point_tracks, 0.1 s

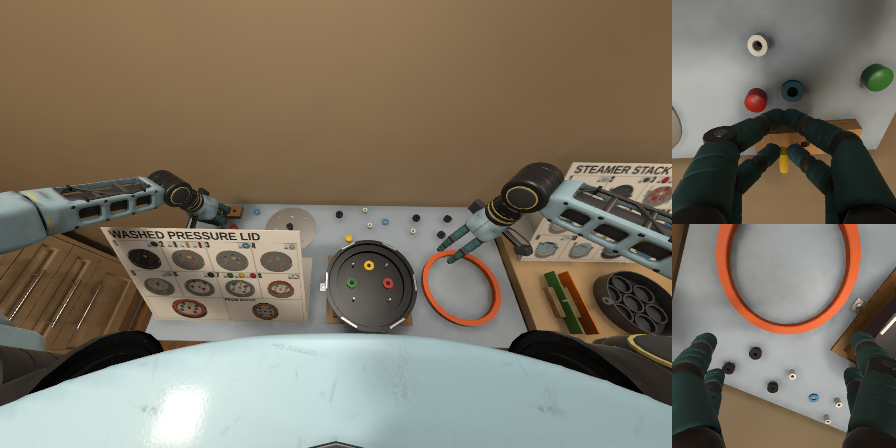R 335 47 577, 0 49 87, -88 42 -24, 112, tips 19 -66 131, 19 66 131, -19 66 131, -19 -66 131. L -378 -20 729, 3 28 96, -99 -9 5, 0, tips 19 6 130, 19 -6 130, -19 -11 131, -19 10 131. Base. Head 0 60. Camera 679, 0 -49 -87
0: (494.0, 217.1, 0.472)
1: (483.8, 230.3, 0.592)
2: (445.8, 252.7, 0.561)
3: (0.019, -0.066, 0.131)
4: (0.019, 0.066, 0.131)
5: (-0.019, 0.066, 0.131)
6: (-0.019, -0.066, 0.131)
10: (195.9, 203.6, 0.613)
11: (215.9, 216.6, 0.729)
12: (221.8, 217.2, 0.728)
13: (0.019, 0.006, 0.130)
14: (0.019, -0.006, 0.130)
15: (-0.019, -0.011, 0.131)
16: (-0.019, 0.010, 0.131)
base: (0.000, 0.000, 0.000)
head: (-0.001, 1.052)

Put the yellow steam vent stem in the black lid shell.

0: (494.1, 217.2, 0.472)
1: (483.8, 230.3, 0.592)
2: (445.9, 252.7, 0.561)
10: (195.4, 202.3, 0.607)
11: (215.7, 215.7, 0.722)
12: (221.7, 216.3, 0.721)
13: (0.019, -0.002, 0.127)
14: (0.019, 0.006, 0.125)
15: (-0.019, 0.002, 0.125)
16: (-0.019, -0.002, 0.125)
